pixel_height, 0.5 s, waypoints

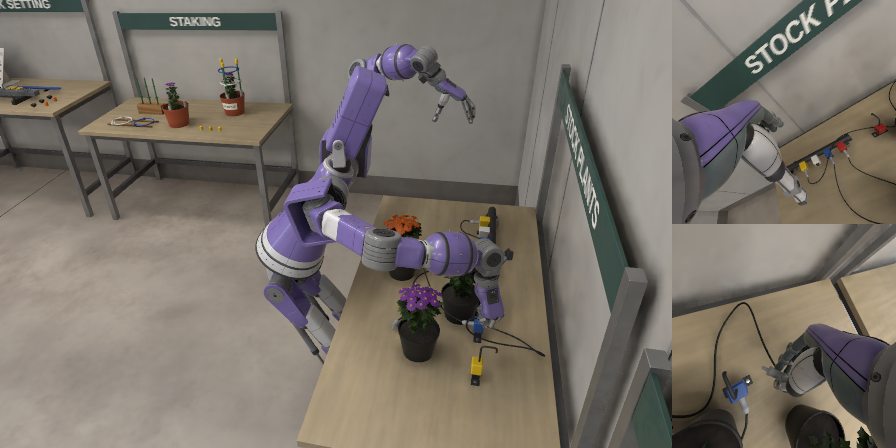R 369 1079 1146, -15 89 43, 27 46 -85, 9, tips 15 35 124, 24 58 126, 6 59 125, -10 43 55. L 358 705 1706, 0 100 0, -98 0 20, 96, tips 15 12 123, 21 -106 124, 4 -106 125, -13 -107 122. Base. Camera 1231, -3 54 84, 100 5 0

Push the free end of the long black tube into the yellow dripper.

R461327119514538511491t502515495i498491497m499493497r500500500 L452118526 B500500500
